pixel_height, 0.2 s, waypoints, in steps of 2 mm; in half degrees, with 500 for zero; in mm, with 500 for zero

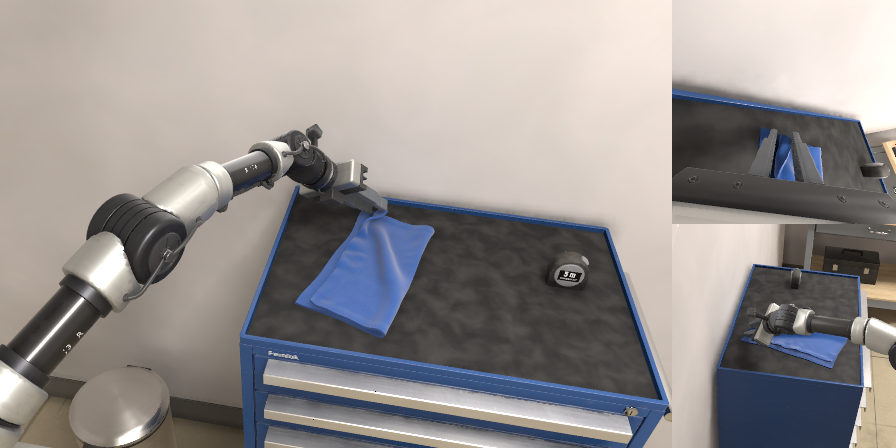R 125 725 1030, 65 65 39, 76 -53 -38, 26. Camera 1721, 4 60 80, 100 -6 0

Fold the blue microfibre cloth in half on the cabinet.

R373204498500500500499
